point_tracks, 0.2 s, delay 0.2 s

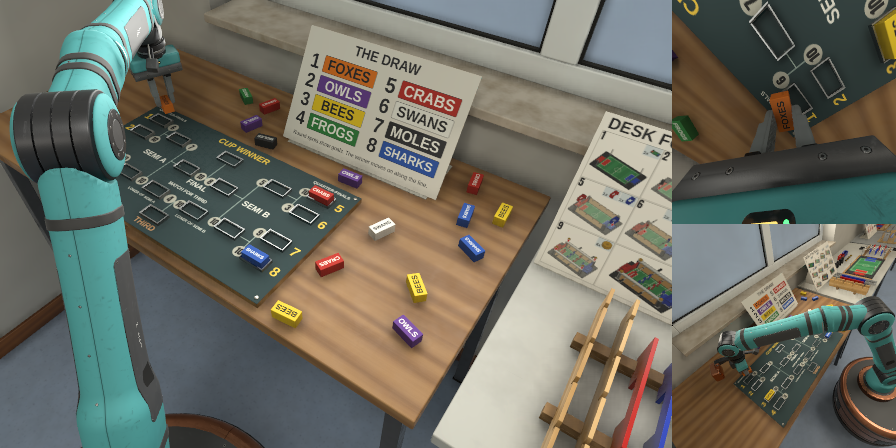R -422 -308 1254, 0 70 71, -87 36 -35, 23. Camera 1556, 0 -70 -71
0: (151.0, 52.3, 1.169)
1: (172.0, 95.7, 1.262)
2: (154.9, 100.4, 1.247)

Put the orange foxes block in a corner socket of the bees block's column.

0: (143.5, 60.6, 1.177)
1: (159.4, 103.8, 1.268)
2: (153.1, 107.4, 1.257)
